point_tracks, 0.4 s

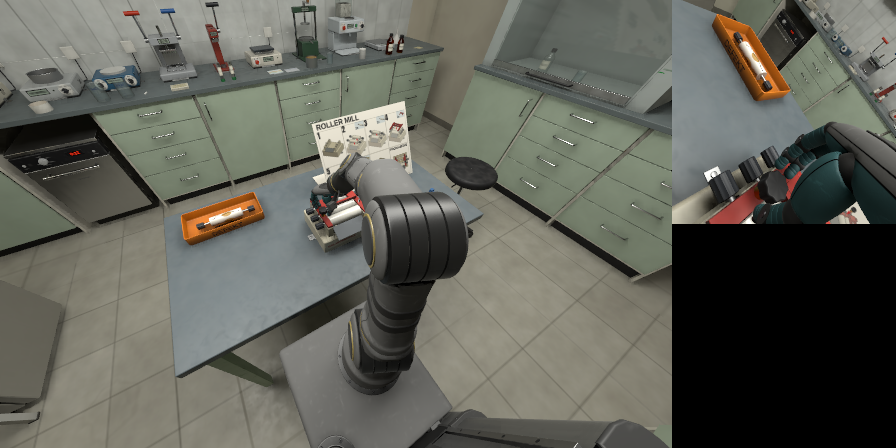R -40 -46 694, 1 65 76, -75 -50 43, 37, tips 13 14 104, 18 64 106, 3 64 105. Base. Head -29 50. Camera 642, 0 -65 -76
0: (319.8, 177.0, 0.603)
1: (328.8, 212.6, 0.682)
2: (315.4, 203.9, 0.707)
3: (0.013, 0.014, 0.104)
4: (0.018, 0.064, 0.106)
5: (0.003, 0.064, 0.105)
base: (0.000, 0.000, 0.000)
head: (-0.511, 0.869)

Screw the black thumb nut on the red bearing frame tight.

0: (319.7, 177.3, 0.602)
1: (331.1, 207.5, 0.696)
2: (312.5, 208.9, 0.692)
base: (0.000, 0.000, 0.001)
head: (-0.510, 0.868)
